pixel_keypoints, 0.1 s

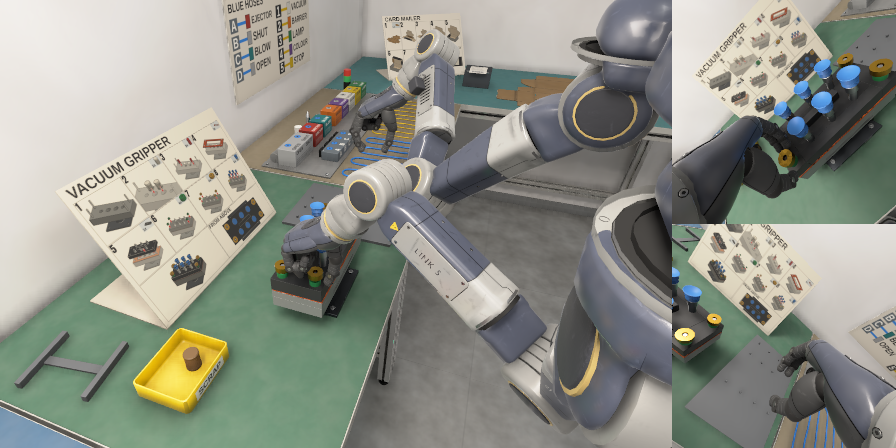R 86 -179 966, -1 82 57, -97 -13 18, 37, tips 15 21 124, 24 73 125, 6 73 126, -10 41 66, -22 39 60. L -35 84 714, 0 82 57, 85 30 -43, 35, tips 15 -22 124, 24 -72 126, 6 -72 125, -10 -40 65, -21 -40 59. Base. Camera 1411, 0 -82 -57

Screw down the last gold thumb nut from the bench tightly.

R539305501550384500523381501t500499500i500500499m500500500r500500500l501500500 L477482500493572514465569487t500499500i500500500m500500500r500500501l500501501 B500500500
